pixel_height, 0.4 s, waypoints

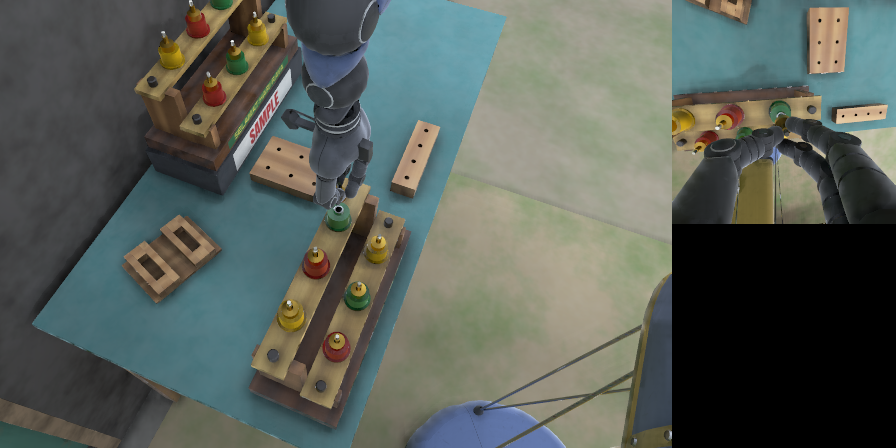R 22 663 454, 6 99 9, 49 -10 87, 0, tips 0 -11 177, 15 11 179, -15 2 175. Base. Camera 944, 2 86 50, 100 -2 0

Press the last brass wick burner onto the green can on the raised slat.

R341190272t500513494i500485494m500497499 B500500500
